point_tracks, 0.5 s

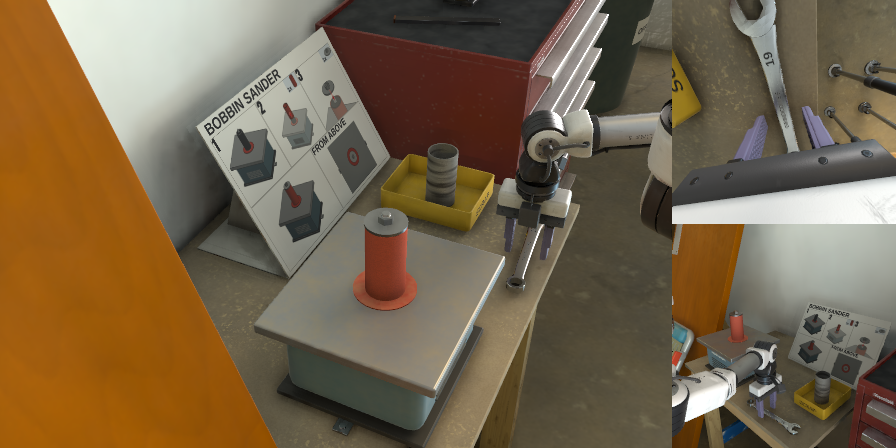R 330 41 1332, 3 79 61, 92 21 -32, 50. Base. Camera 877, -3 -79 -61
0: (534.6, 190.0, 1.258)
1: (505.6, 242.1, 1.343)
2: (545.9, 251.0, 1.321)
base: (0.000, 0.000, 0.000)

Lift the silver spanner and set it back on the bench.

0: (543.8, 137.4, 1.195)
1: (500.9, 193.5, 1.286)
2: (568.2, 206.9, 1.251)
